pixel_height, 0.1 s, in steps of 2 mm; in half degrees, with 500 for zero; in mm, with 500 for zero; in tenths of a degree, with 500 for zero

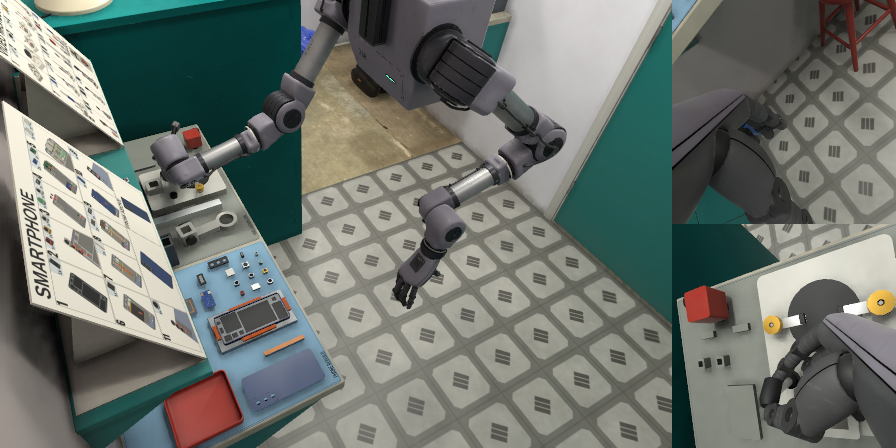R -466 922 1081, -76 38 53, 55 80 22, 11, tips 15 27 124, 22 61 125, 5 45 63, -12 43 56, -28 40 51. L 270 1032 748, 34 94 7, 86 -34 38, 96, tips 15 12 123, 26 -105 124, 5 -106 125, -16 -106 122, -40 -102 103. Base. Camera 1857, 4 73 68, 100 -5 0

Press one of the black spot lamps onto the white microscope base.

R161160468500500500489t506528490i498475489m500500500r500500500l500500500 L417283413 B500500500
